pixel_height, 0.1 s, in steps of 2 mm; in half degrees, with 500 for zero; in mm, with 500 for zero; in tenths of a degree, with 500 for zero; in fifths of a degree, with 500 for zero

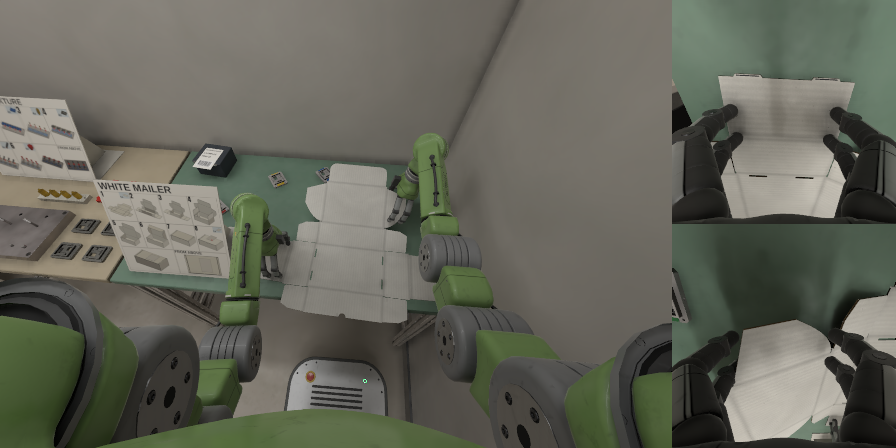R 204 677 528, -18 98 3, -11 1 -99, 99, tips 18 -58 146, 18 57 146, -18 58 146, -18 -55 147. L -188 727 356, 9 100 -2, 11 1 99, 103, tips 18 59 146, 18 -60 146, -18 -58 146, -18 57 146. Base. Head 4 56. Camera 1605, 0 83 56, 100 0 0

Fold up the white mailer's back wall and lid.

R394205467502500500499i500500500m500499500r500502501 L278259434501499498485t501500500i500513502m500500500r500500500 B500500500 E500500
